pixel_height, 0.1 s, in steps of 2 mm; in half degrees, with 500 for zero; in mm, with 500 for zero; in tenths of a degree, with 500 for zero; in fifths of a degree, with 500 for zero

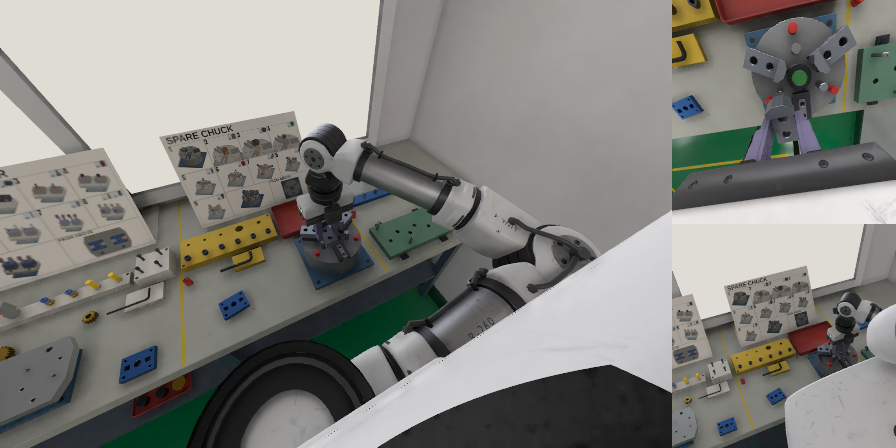R -23 424 347, -1 100 0, 88 1 48, 30. Base. Head -26 49. Camera 1442, 0 75 66, 100 0 0

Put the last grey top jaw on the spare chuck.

R337236498500505499470 B500500500
